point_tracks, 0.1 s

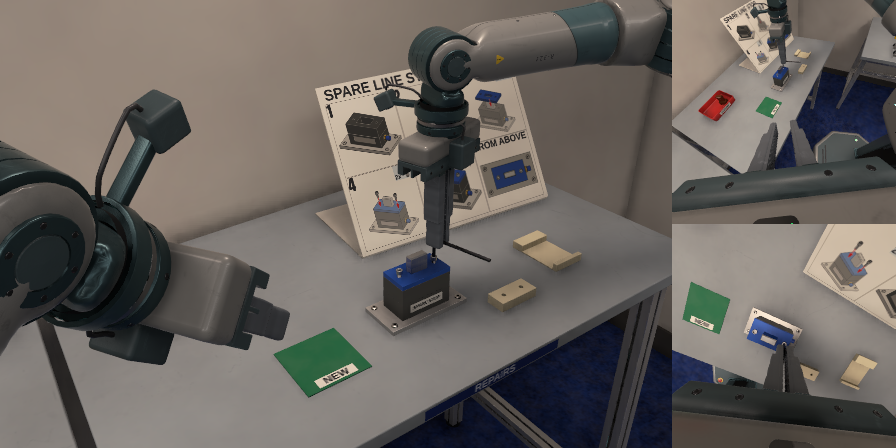R 148 18 906, 6 87 49, 68 -39 62, 4. L -64 75 498, 33 29 90, 91 16 -39, 24. Base. Camera 586, -5 -87 -49
0: (438.8, 159.8, 0.847)
1: (431.8, 239.0, 0.898)
2: (441.4, 232.2, 0.913)
10: (169.3, 288.5, 0.390)
11: (278.8, 323.3, 0.489)
12: (231.7, 311.2, 0.506)
base: (0.000, 0.000, 0.000)

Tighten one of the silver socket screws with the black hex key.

0: (437.2, 162.3, 0.847)
1: (428.5, 239.0, 0.904)
2: (441.8, 237.2, 0.906)
10: (169.5, 288.1, 0.390)
11: (278.9, 323.0, 0.490)
12: (231.9, 310.9, 0.506)
